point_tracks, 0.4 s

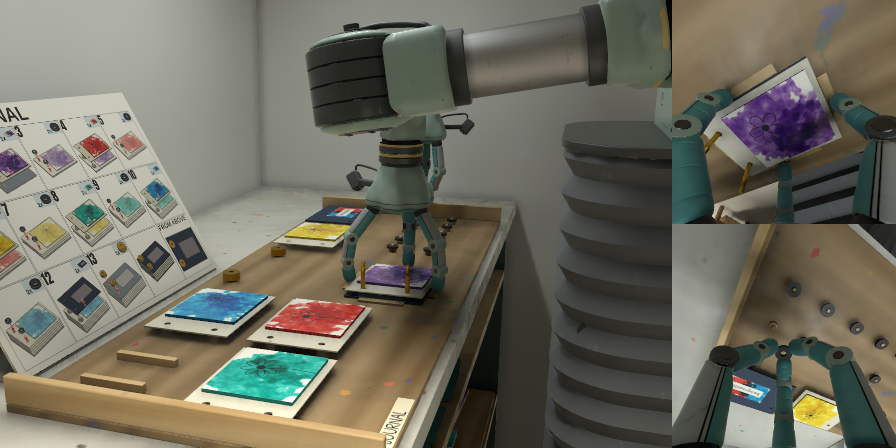R 155 -64 1347, 0 97 23, -32 22 -92, 14, tips 0 -16 146, 13 7 146, -13 8 146. L 88 64 1016, 0 97 23, 31 -22 92, 118, tips 0 63 148, 60 -33 147, -60 -33 147. Base. Camera 325, 0 -97 -23
0: (420.3, 123.6, 1.320)
1: (420.3, 186.9, 1.363)
2: (416.4, 190.1, 1.332)
3: (0.000, -0.016, 0.146)
4: (0.013, 0.007, 0.146)
5: (-0.013, 0.008, 0.146)
10: (399.3, 184.1, 0.989)
11: (408.3, 255.6, 1.080)
12: (385.3, 282.9, 0.953)
13: (0.000, 0.063, 0.148)
14: (0.060, -0.033, 0.147)
15: (-0.060, -0.033, 0.147)
base: (0.000, 0.000, 0.000)

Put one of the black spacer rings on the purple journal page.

0: (408.5, 123.3, 1.214)
1: (408.4, 192.6, 1.251)
2: (405.8, 194.7, 1.233)
3: (0.000, -0.012, 0.145)
4: (0.007, 0.004, 0.143)
5: (-0.007, 0.003, 0.143)
10: (397.9, 158.4, 0.978)
11: (408.0, 231.9, 1.075)
12: (382.5, 258.7, 0.937)
13: (0.000, 0.073, 0.147)
14: (0.064, -0.037, 0.147)
15: (-0.063, -0.037, 0.147)
